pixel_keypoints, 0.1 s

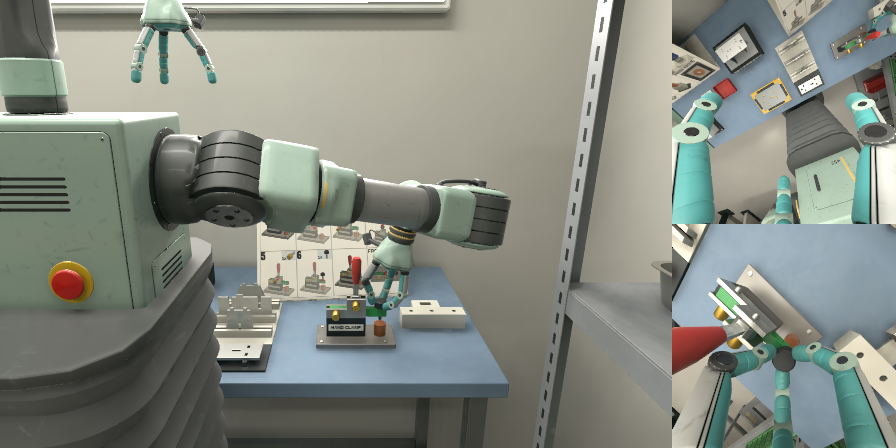R 103 174 1029, -25 93 28, 95 18 27, 22, tips 0 -19 146, 16 10 145, -18 8 146. L -335 -300 918, 0 96 28, 100 0 0, 142, tips 0 82 147, 71 -41 147, -71 -41 147. Base. Camera 554, 0 -96 -28

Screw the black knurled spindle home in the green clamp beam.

R560541501538609510549616491t500511495i485495493m514496495 L331184501375280501296280501 B500500500
